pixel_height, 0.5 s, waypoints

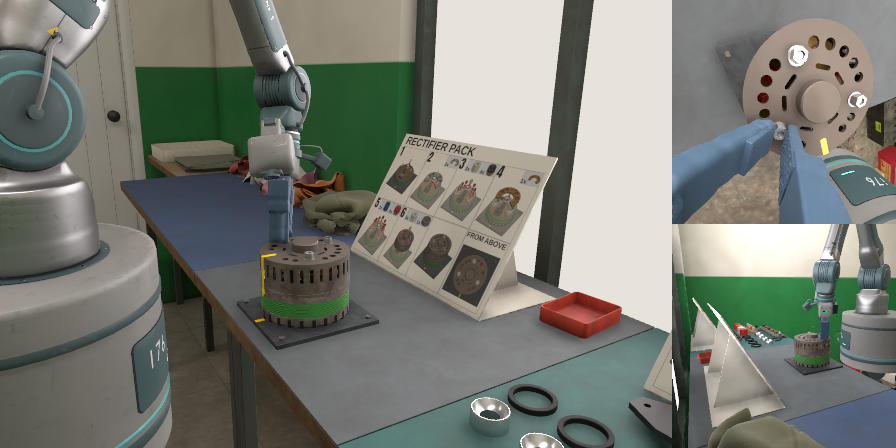R -96 267 869, -2 97 -26, -8 -26 -96, 12. Camera 399, 0 27 96, 100 0 0

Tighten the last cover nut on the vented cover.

R278234132500543499497
